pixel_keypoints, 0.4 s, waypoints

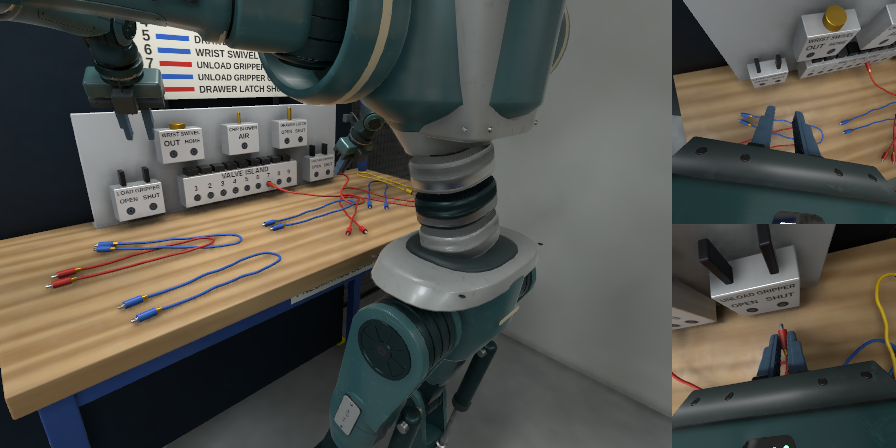R 11 -167 1170, -42 60 68, 71 -25 66, 11. L -367 -172 707, -18 57 80, 96 -8 28, 26. Base. Camera 345, 3 -93 -38

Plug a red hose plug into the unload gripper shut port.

R516379512497422517501421510 L287277500 B500500500
